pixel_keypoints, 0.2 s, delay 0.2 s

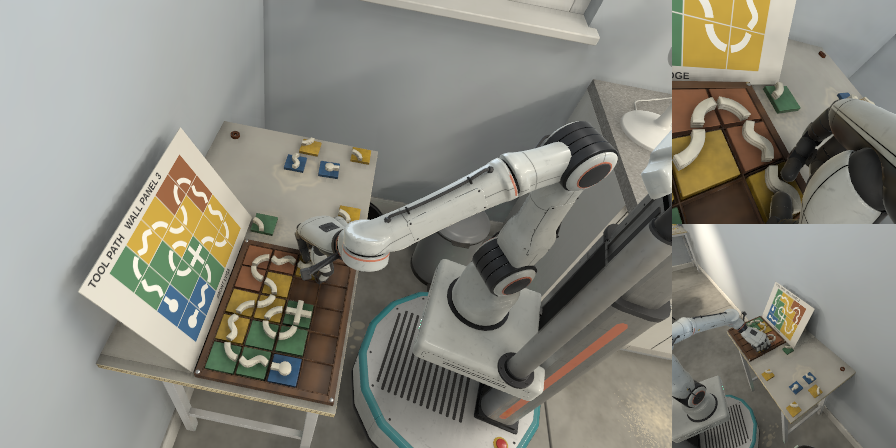R -61 102 1094, -15 61 78, -46 -74 49, 6, tips 25 47 154, 25 85 156, 9 64 89, -15 61 80, -31 59 73. Base. Camera 930, 11 -63 -77

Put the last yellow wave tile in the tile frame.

R480510490478563489472546493t500500500i500502500m500499505r500498503l501498503 B500500500
